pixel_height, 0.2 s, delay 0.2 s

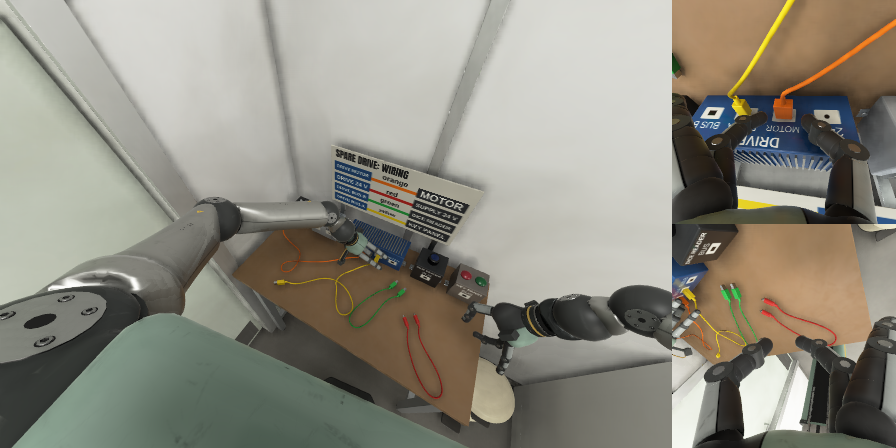R 362 627 178, -33 92 19, 51 34 -79, 26, tips 0 -22 145, 23 100 132, 0 21 147, -23 102 130. L 98 743 500, 34 90 28, -75 8 65, 39, tips 0 29 145, 23 -102 129, 0 -27 146, -23 -102 130. Base. Camera 814, 0 76 65, 100 0 0

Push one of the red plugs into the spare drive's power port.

R498339188500500500501t500499500i500504496m500500500r500501499 L355244133500500500498t500499500i500500500m500501500r500499499 B500500500
